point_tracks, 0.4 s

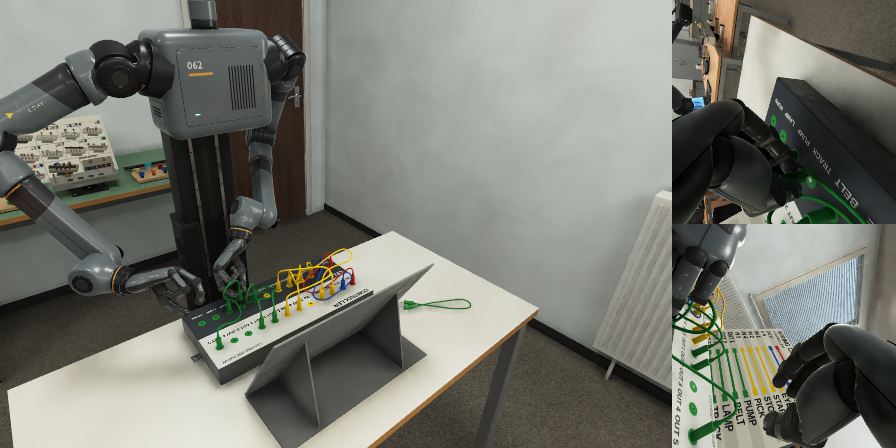R -326 181 908, 68 73 5, 73 -68 3, 25, tips 17 26 124, 25 67 124, 6 67 124, -13 40 66. L -264 181 1084, 40 91 0, 81 -36 47, 4, tips 18 -35 124, 24 -55 124, 6 -55 125, -14 -43 57. Base. Camera 763, 2 -89 -46
0: (153.1, 264.8, 0.902)
1: (183.2, 310.1, 0.908)
2: (197.8, 296.5, 0.909)
3: (0.017, 0.026, 0.124)
4: (0.025, 0.067, 0.124)
5: (0.006, 0.067, 0.124)
6: (-0.013, 0.040, 0.066)
10: (218.9, 249.6, 1.083)
11: (241.0, 288.4, 1.089)
12: (232.9, 292.2, 1.078)
13: (0.018, -0.035, 0.124)
14: (0.024, -0.055, 0.124)
15: (0.006, -0.055, 0.125)
16: (-0.014, -0.043, 0.057)
base: (0.000, 0.000, 0.000)

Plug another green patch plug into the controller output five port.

0: (153.1, 264.8, 0.903)
1: (183.2, 310.1, 0.908)
2: (197.8, 296.5, 0.909)
3: (0.017, 0.025, 0.123)
10: (216.5, 247.1, 1.093)
11: (237.8, 285.8, 1.099)
12: (231.0, 289.0, 1.089)
13: (0.018, -0.045, 0.121)
14: (0.024, -0.052, 0.123)
15: (0.006, -0.049, 0.122)
16: (-0.013, -0.042, 0.057)
